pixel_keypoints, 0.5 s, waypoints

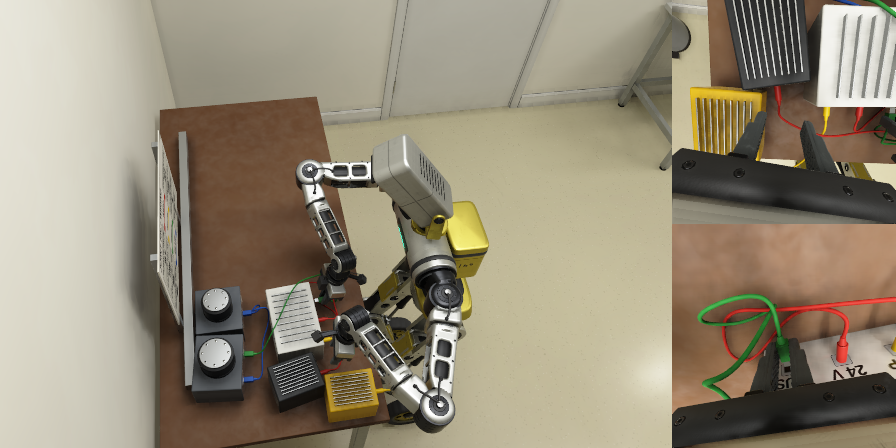R -38 238 1859, -29 61 74, 24 79 -56, 14. L -4 363 1636, -26 57 78, -2 -81 59, 43. Base. Camera 1704, 5 -58 -81

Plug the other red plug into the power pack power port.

R498578500487604498488613502 L522662480508661486502698484 B500500500
